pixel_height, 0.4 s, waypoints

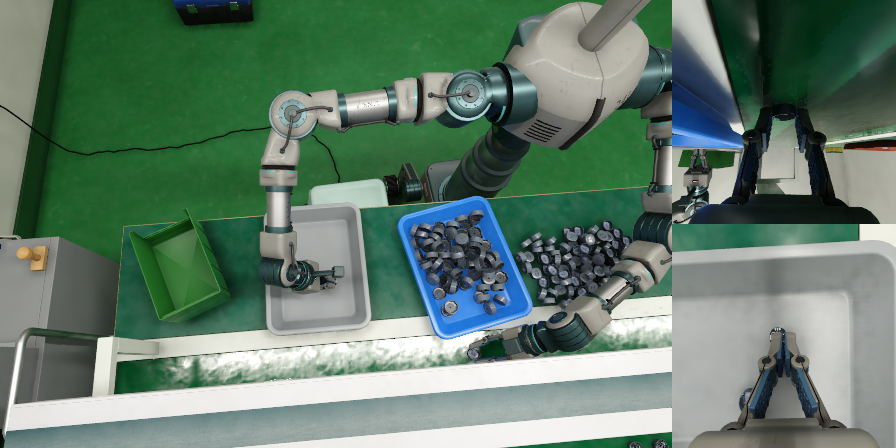R -18 1048 192, 47 88 4, 7 0 -100, 0. L 355 1059 22, -62 77 -18, 29 0 -96, 27. Base. Camera 1079, 0 95 32, 100 0 0

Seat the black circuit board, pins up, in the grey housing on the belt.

R328281049500500500499 L479352020500500500494
